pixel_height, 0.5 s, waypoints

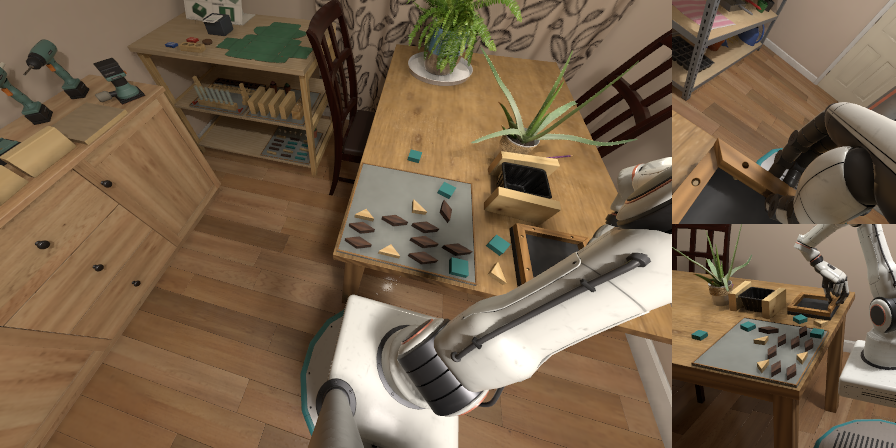R 629 608 173, 0 100 -3, -26 -3 -97, 16, tips 21 48 176, 34 85 178, 9 85 178, -15 61 79, -31 59 72. Base. Camera 669, 0 85 52, 100 0 0

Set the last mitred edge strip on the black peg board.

R573288060500500500486t503524492i498487496m499488495r500500500l501499500 B500500500
